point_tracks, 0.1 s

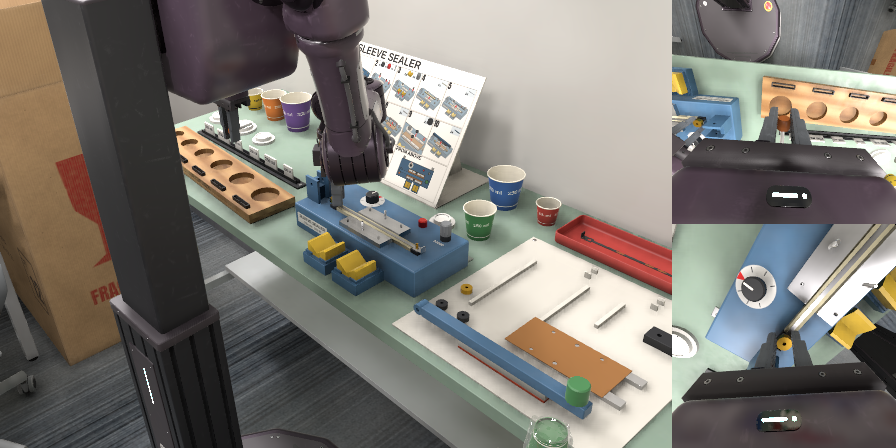R 5 -57 1428, 6 85 52, -13 52 -84, 21. L -222 -191 1465, 6 85 52, -64 -37 68, 17. Base. Camera 779, -6 -85 -52
0: (334.2, 142.7, 1.366)
1: (338.8, 190.7, 1.446)
2: (336.3, 200.3, 1.411)
10: (222.7, 79.2, 1.403)
11: (226.1, 131.0, 1.477)
12: (235.3, 135.8, 1.453)
base: (0.000, 0.000, 0.000)

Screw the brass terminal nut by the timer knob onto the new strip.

0: (334.0, 142.6, 1.366)
1: (338.5, 193.2, 1.436)
2: (336.1, 197.8, 1.420)
10: (222.6, 79.2, 1.403)
11: (228.0, 132.1, 1.472)
12: (233.1, 134.7, 1.458)
